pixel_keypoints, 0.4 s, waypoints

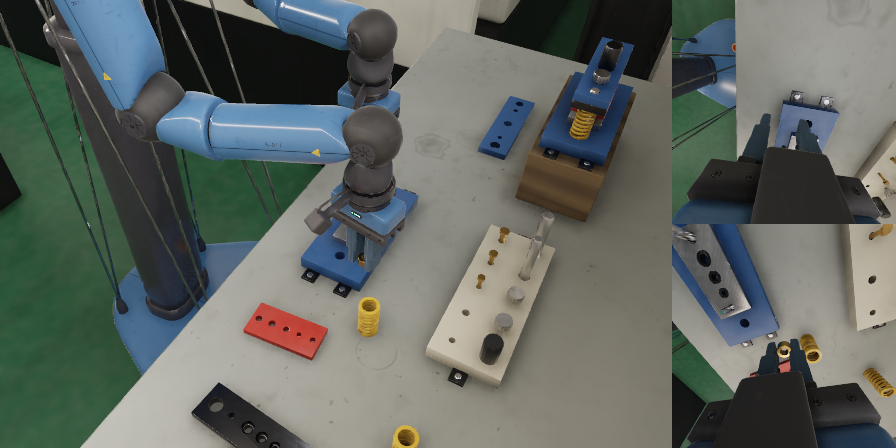R 42 48 902, -1 69 72, 78 46 -43, 19. L 54 -133 1081, -1 69 72, 87 36 -34, 38. Base. Camera 789, 0 -69 -73

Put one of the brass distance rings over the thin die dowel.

R516402564507482556522495562 L535281580545368575519354574 B500500500
